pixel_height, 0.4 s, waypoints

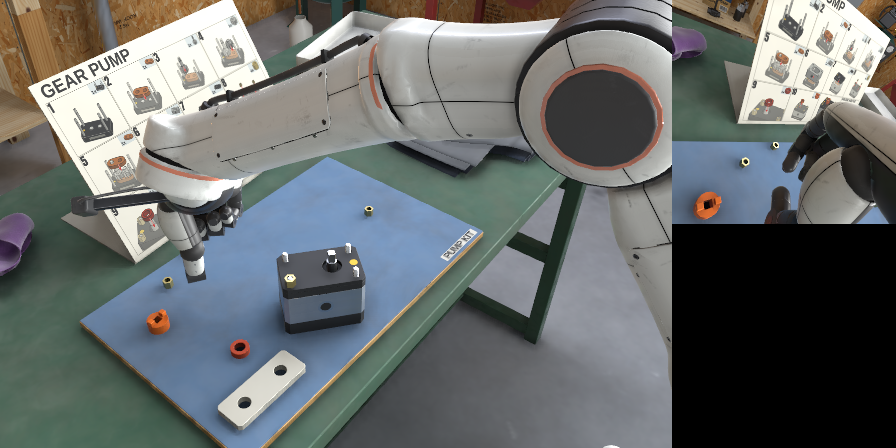R -200 621 663, 0 100 0, -22 0 98, 9, tips 24 45 155, 25 89 157, 9 62 105, -14 57 93, -31 55 84. Base. Camera 708, 0 64 77, 100 0 0

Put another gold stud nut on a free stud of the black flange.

R182257080500449501501t499500500i500500500m500501500r500500500l500500500 B500500500
